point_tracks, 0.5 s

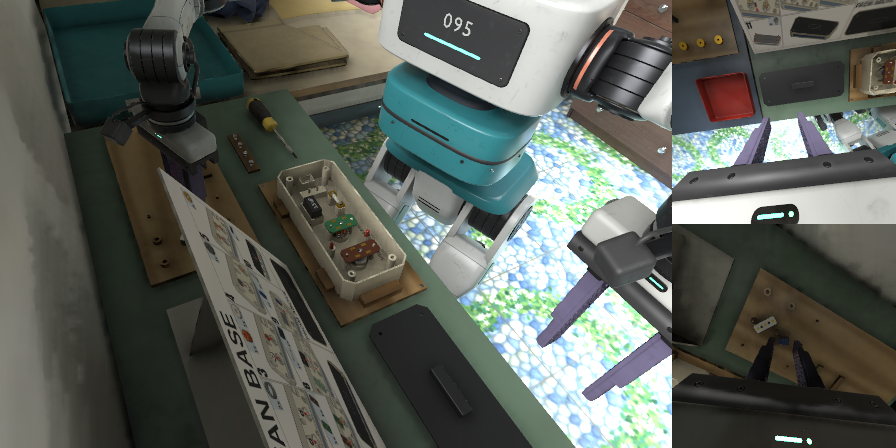R -240 -33 731, -9 66 74, -75 -53 39, 34. L 237 135 439, -9 67 74, -47 -68 56, 50. Base. Camera 583, 9 -67 -74
0: (177.0, 145.5, 0.642)
1: (200.1, 211.7, 0.721)
2: (179.7, 194.8, 0.742)
10: (647.3, 292.2, 0.351)
11: (547.5, 330.1, 0.459)
12: (602.0, 390.2, 0.420)
base: (0.000, 0.000, 0.000)

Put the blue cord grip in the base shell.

0: (177.9, 147.8, 0.645)
1: (199.9, 212.8, 0.725)
2: (181.2, 197.3, 0.744)
10: (647.6, 292.0, 0.350)
11: (547.6, 330.0, 0.459)
12: (602.2, 390.1, 0.420)
